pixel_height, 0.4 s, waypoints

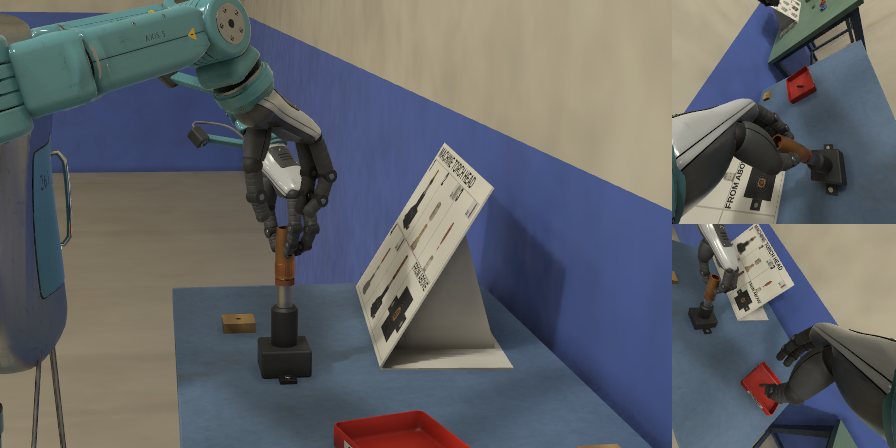R -52 249 1215, 1 100 0, 81 0 59, 40, tips 15 19 124, 24 74 125, 6 74 125. L -65 362 1502, 0 100 0, -68 0 73, 18, tips 15 -30 124, 24 -63 125, 5 -63 125. Base. Camera 545, 0 22 98, 100 -2 0

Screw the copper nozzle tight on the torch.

R284205296500501501499t500500500i500500500m500500500 L284245181500565500486t501481494i498509497m501508497 B500501500
